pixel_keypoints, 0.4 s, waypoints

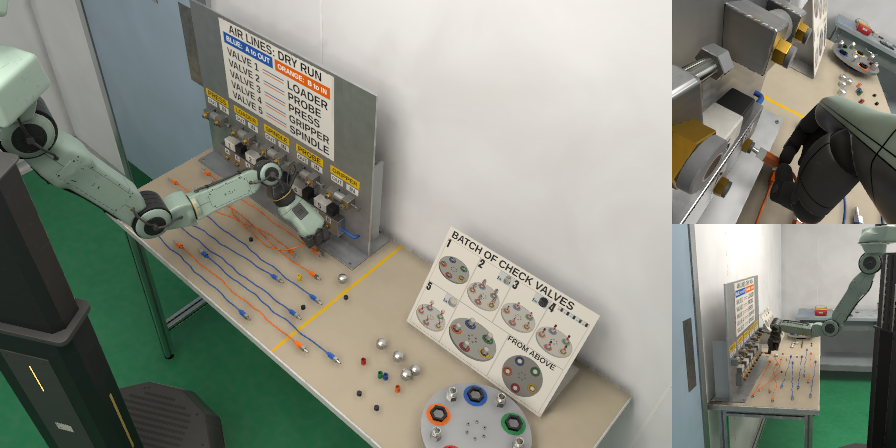R -63 42 1964, 11 57 82, 72 52 -46, 0, tips 22 45 129, 25 64 131, 8 52 86, -13 49 76. Base. Camera 1464, 0 -71 -70

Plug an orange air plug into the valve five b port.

R472484500477516500481521500t501509496i501492496m500500498r500501499
